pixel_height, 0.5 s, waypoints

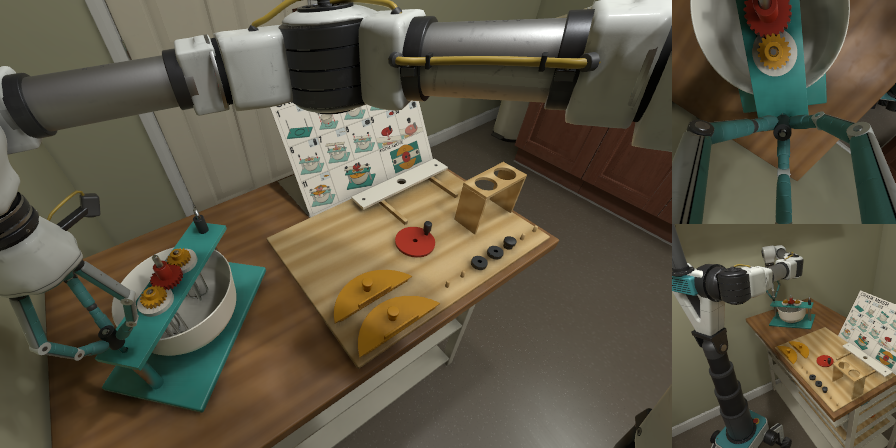R -332 432 241, 0 100 0, 65 0 -76, 14, tips 0 -14 199, 11 6 199, -12 6 199. Base. Camera 616, -3 70 72, 100 5 0

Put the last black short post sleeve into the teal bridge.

R116340164500500500506t500497500i503502500m497502500 B500500500
